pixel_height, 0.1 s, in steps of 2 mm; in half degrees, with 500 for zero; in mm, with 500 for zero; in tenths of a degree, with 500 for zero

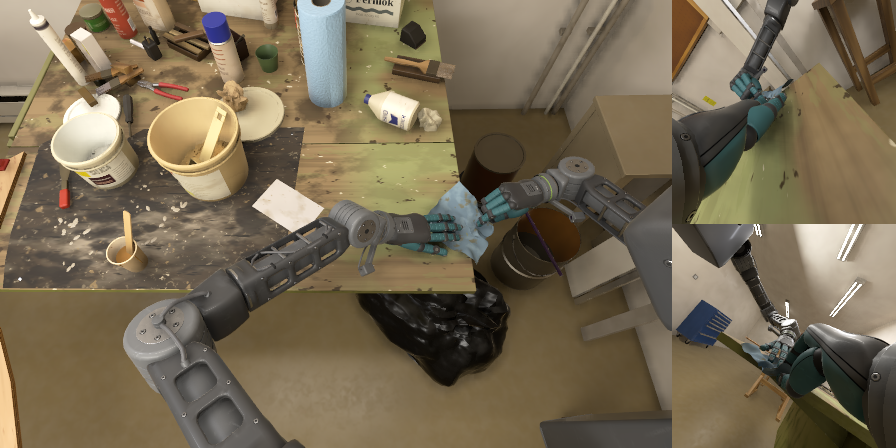R 291 786 400, -74 62 -26, -58 -79 -20, 0, tips 16 41 121, 17 53 122, 7 44 66, -10 41 58. L 140 818 361, 14 98 15, -97 16 -17, 30, tips 56 -104 74, 27 -143 97, 4 -154 101, -18 -144 97. Base. Camera 1587, -3 89 46, 100 4 0

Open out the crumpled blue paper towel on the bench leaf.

R481222400501500498500t504527486i506474486m500500497r500501498 L405251375496500511485i500516514m500529523r500500500 B500500500
